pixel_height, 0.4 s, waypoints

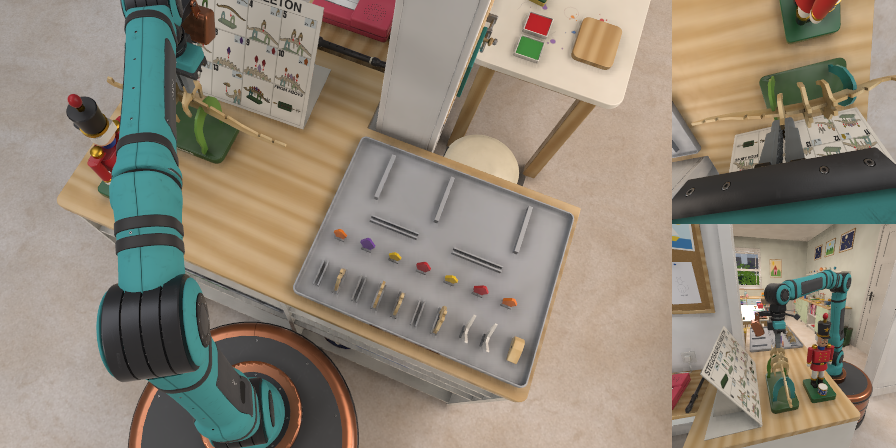R -302 925 645, 0 100 0, -92 0 38, 5. Base. Camera 1146, 1 94 34, 100 -1 0

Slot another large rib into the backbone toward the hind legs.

R186087215500500500495
